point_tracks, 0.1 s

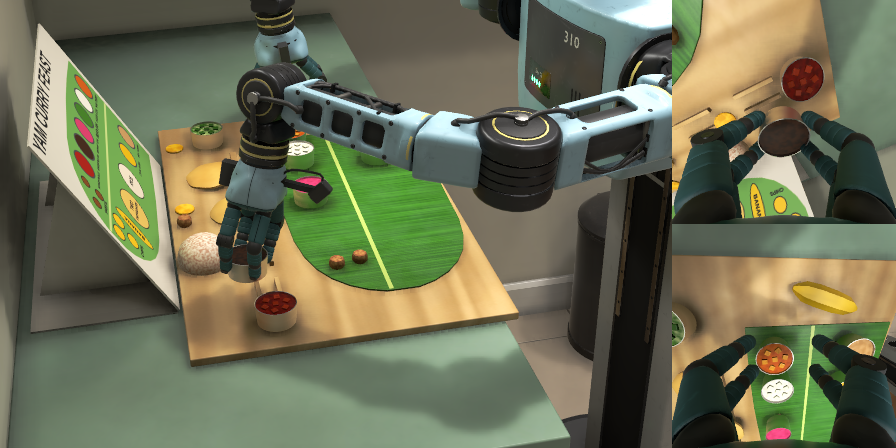R -73 -195 1831, 15 84 52, 97 -23 10, 57, tips 19 -37 131, 19 37 131, -19 36 131, -19 -37 131. L -113 43 1424, -17 91 38, -23 34 -91, 36, tips 19 25 130, 19 -27 131, -19 -26 131, -19 26 131. Base. Camera 843, -3 -86 -51
0: (277.4, 35.4, 1.769)
1: (267.2, 108.8, 1.827)
2: (313.2, 98.5, 1.835)
3: (0.019, -0.037, 0.131)
4: (0.019, 0.037, 0.131)
5: (-0.019, 0.036, 0.131)
6: (-0.019, -0.037, 0.131)
10: (259.7, 169.7, 1.378)
11: (239.3, 265.4, 1.399)
12: (252.5, 249.2, 1.449)
13: (0.019, 0.025, 0.130)
14: (0.019, -0.027, 0.131)
15: (-0.019, -0.026, 0.131)
16: (-0.019, 0.026, 0.131)
base: (0.000, 0.000, 0.000)

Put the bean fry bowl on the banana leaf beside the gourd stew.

0: (238.4, 38.3, 1.773)
1: (224.7, 110.9, 1.830)
2: (271.7, 103.0, 1.840)
5: (-0.019, 0.037, 0.131)
10: (291.0, 145.1, 1.438)
11: (266.8, 231.7, 1.474)
12: (283.5, 222.3, 1.507)
13: (0.019, 0.019, 0.129)
14: (0.019, -0.015, 0.127)
15: (-0.019, -0.014, 0.128)
16: (-0.019, 0.014, 0.128)
